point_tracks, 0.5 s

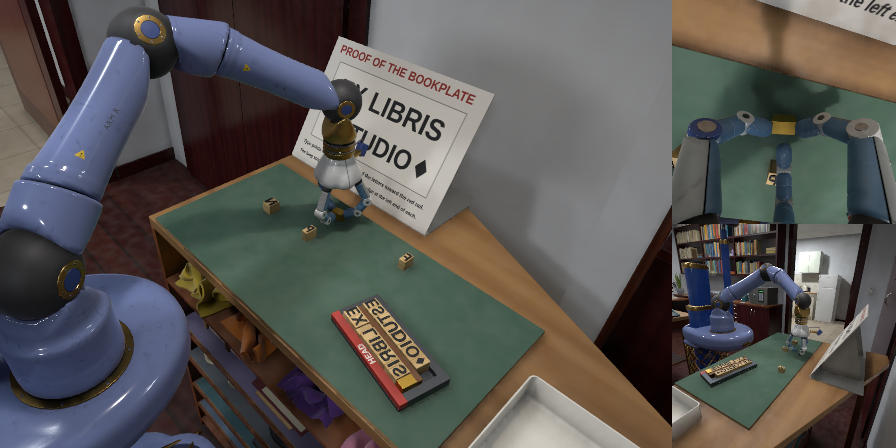R 0 -16 1016, -3 78 62, 46 56 -68, 26, tips 0 -23 132, 19 11 131, -16 9 130. Base. Camera 642, 4 -78 -62
0: (337.3, 164.9, 0.941)
1: (330.1, 208.9, 1.032)
2: (340.5, 221.3, 1.000)
3: (0.000, -0.023, 0.132)
4: (0.019, 0.011, 0.131)
5: (-0.016, 0.009, 0.130)
base: (0.000, 0.000, 0.000)

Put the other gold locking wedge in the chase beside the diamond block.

0: (338.7, 156.6, 0.926)
1: (333.0, 204.1, 1.010)
2: (340.1, 212.2, 0.990)
3: (0.000, -0.019, 0.131)
4: (0.016, 0.008, 0.130)
5: (-0.015, 0.009, 0.131)
